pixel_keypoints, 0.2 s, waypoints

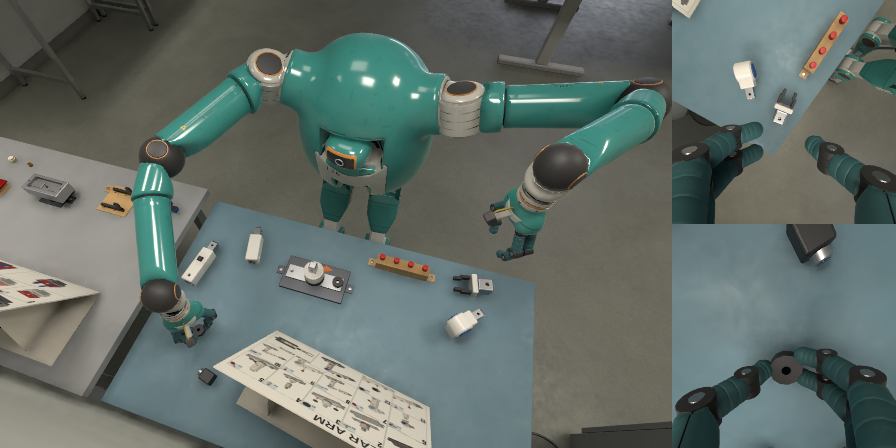R -352 271 929, 1 54 84, -85 45 -28, 19, tips 0 -18 144, 12 17 145, -12 18 146. L 344 33 755, 1 52 86, -23 -83 50, 38, tips 0 28 145, 12 -27 147, -12 -27 146. Base. Camera 967, -1 -52 -85

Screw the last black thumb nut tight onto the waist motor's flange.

R344630489366649488357657492t500528486i500479491m500477490 L688474500657506498668538502t500500500i500500500m500499500 B500500500
